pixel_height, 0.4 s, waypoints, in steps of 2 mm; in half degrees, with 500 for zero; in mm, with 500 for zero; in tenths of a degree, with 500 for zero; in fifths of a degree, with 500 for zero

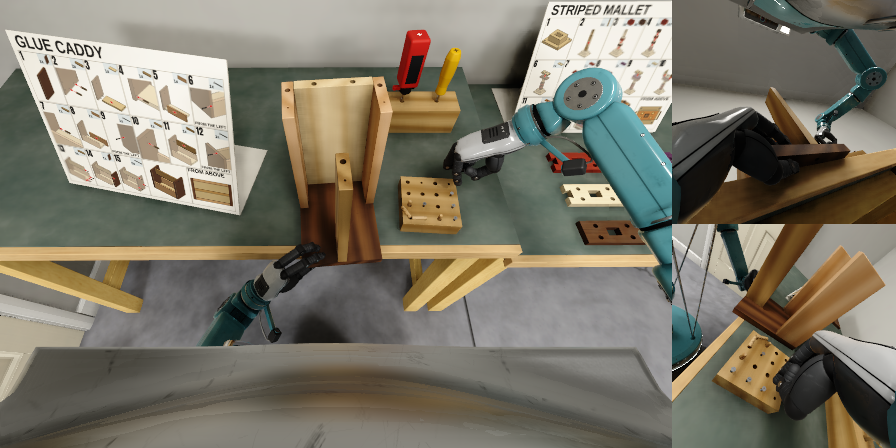R 246 474 350, 0 100 0, -99 0 17, 0, tips 21 44 80, 18 48 124, 6 44 75. L -38 554 218, 85 5 53, -4 100 -3, 11, tips 15 -32 124, 21 -58 125, 2 -58 125. Base. Head 0 62. Camera 1365, 0 88 47, 100 0 0

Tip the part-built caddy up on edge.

R459179446t500500500i500500500m500500500 L315256407498500500489t507455474i498529484m503516492 B500500500
